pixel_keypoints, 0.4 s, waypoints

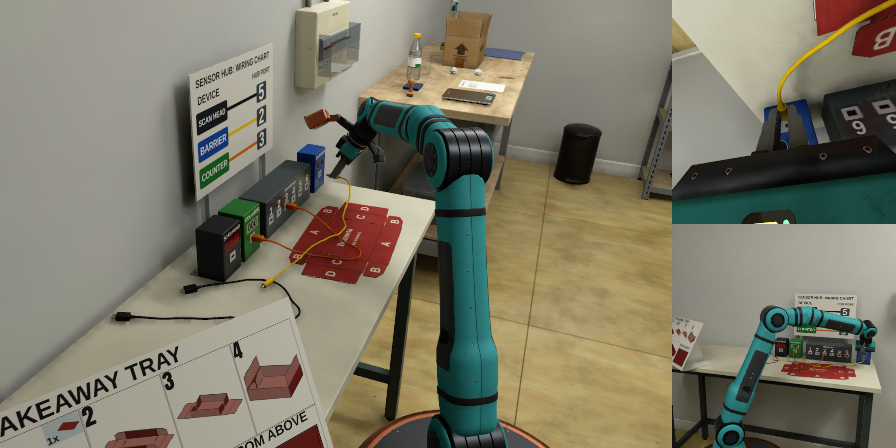R 0 -154 1851, -49 68 54, -35 41 -84, 11. Base. Camera 767, 5 -89 -45

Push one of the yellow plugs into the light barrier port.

R518379500500422497497425503 B500500500
